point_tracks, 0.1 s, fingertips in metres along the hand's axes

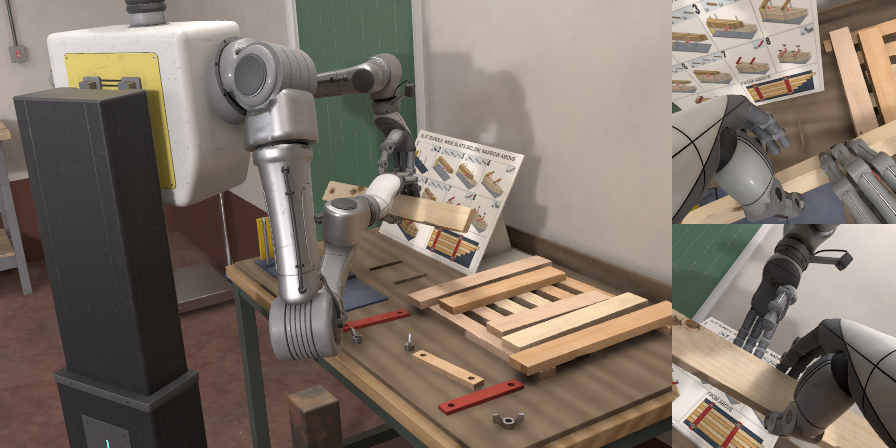R 140 -40 1703, 50 33 80, 34 -92 17, 44, tips 13 19 134, 25 80 136, 7 80 135, -11 79 131. L 125 -101 1751, -24 95 -21, -59 -32 -74, 55, tips 13 -15 134, 25 -86 135, 6 -87 135, -11 -87 131. Base. Camera 716, -8 -95 -31
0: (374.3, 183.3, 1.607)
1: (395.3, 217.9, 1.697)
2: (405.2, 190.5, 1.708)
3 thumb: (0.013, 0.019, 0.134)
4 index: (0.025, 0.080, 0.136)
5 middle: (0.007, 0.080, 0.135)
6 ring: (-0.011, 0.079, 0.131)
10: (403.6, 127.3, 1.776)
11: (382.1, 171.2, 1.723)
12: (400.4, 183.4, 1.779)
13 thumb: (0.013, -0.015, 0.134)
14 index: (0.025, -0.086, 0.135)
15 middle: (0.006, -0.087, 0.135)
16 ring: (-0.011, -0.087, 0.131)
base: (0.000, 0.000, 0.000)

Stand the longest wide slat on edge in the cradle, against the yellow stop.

0: (370.4, 185.5, 1.612)
1: (393.2, 215.0, 1.705)
2: (400.4, 193.7, 1.712)
3 thumb: (0.016, 0.054, 0.124)
4 index: (0.023, 0.061, 0.131)
5 middle: (0.007, 0.070, 0.132)
6 ring: (-0.011, 0.074, 0.130)
10: (404.2, 127.4, 1.776)
11: (382.7, 171.3, 1.723)
12: (401.0, 183.5, 1.779)
